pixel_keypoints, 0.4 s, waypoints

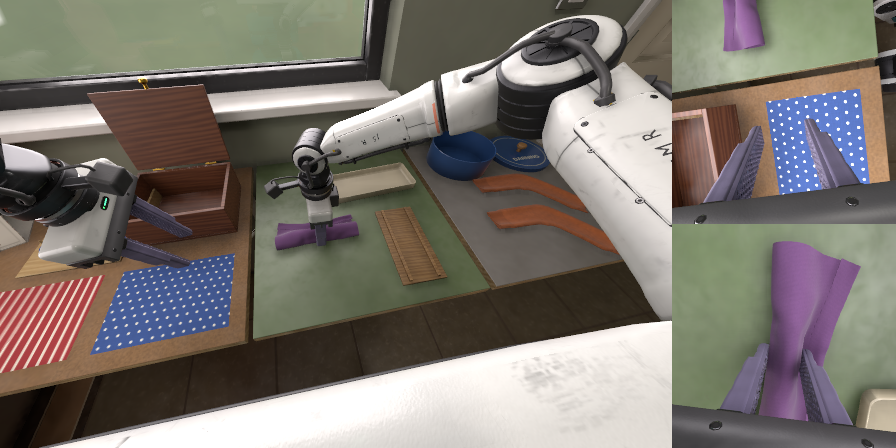R -42 27 597, -1 59 81, -18 -80 58, 37. L -285 42 411, 13 41 90, 20 88 -43, 50. Base. Head -10 52. Camera 501, 0 -62 -79

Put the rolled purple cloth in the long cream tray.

R481470501485525505482503497 E500500
